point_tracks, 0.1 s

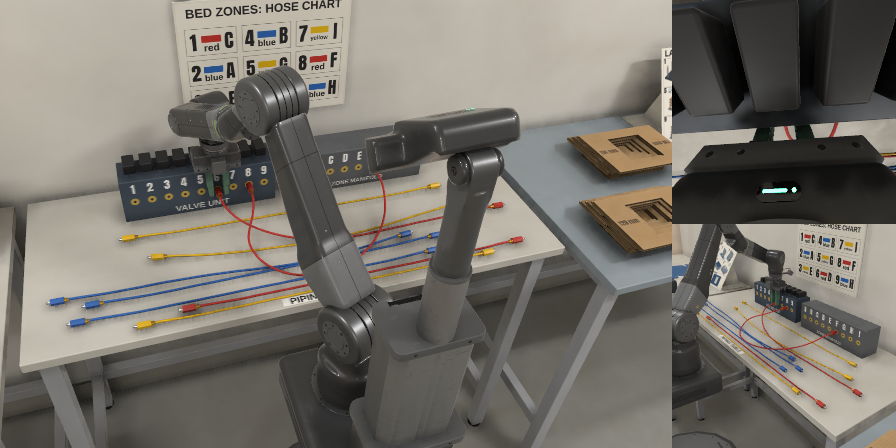R -292 -86 1521, -6 76 65, 94 -17 29, 25. Base. Camera 1006, 6 -76 -65
0: (214.1, 148.0, 1.444)
1: (208.5, 189.9, 1.515)
2: (226.4, 187.1, 1.528)
base: (0.000, 0.000, 0.000)

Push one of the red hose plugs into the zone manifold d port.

0: (217.5, 141.5, 1.419)
1: (211.6, 184.4, 1.491)
2: (229.9, 181.8, 1.503)
